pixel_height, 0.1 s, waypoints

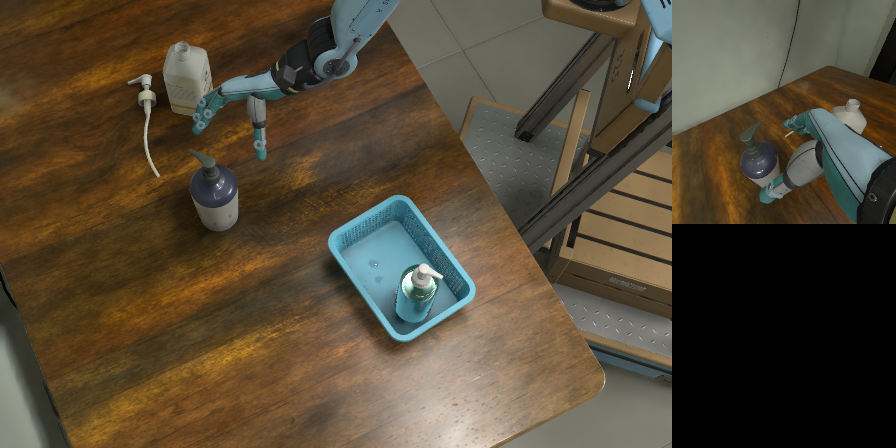R -138 1408 771, -29 75 -59, -90 0 44, 96, tips 15 -12 123, 21 101 126, 4 106 125, -13 107 122, -28 104 102. Camera 1591, 2 91 40, 100 -3 0

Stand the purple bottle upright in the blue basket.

R222157153499501501500t500500500i500504499m500500500r500500500l500500500
